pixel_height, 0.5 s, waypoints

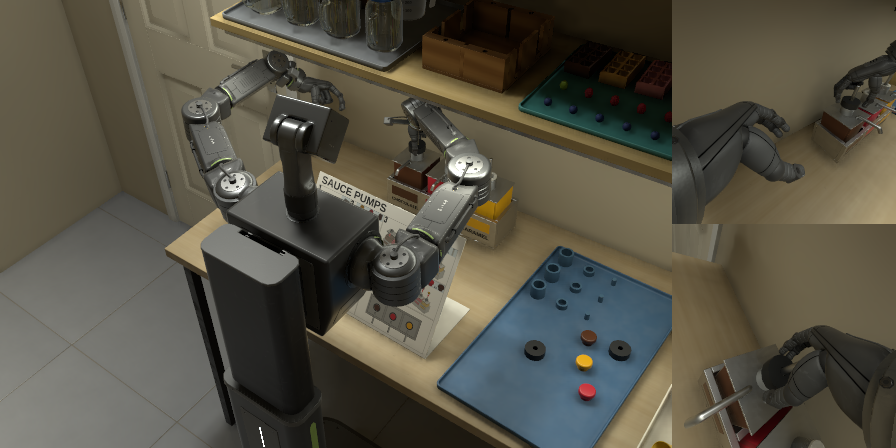R 140 1191 1658, 0 100 -1, 13 1 99, 54, tips 12 6 104, 20 73 106, 5 73 105, -9 34 55, -18 33 50. L -81 1148 1778, 39 77 -51, -80 0 -60, 49, tips 13 -8 104, 20 -70 106, 5 -70 106, -8 -34 55, -18 -33 50. Base. Camera 1391, -4 66 75, 100 6 0

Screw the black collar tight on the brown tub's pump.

R415143201501409501499t500500500i500500500m500500500r500500500l500500500 L331110243500500500499t500501500i500500500m500500500l500500500 B500500500
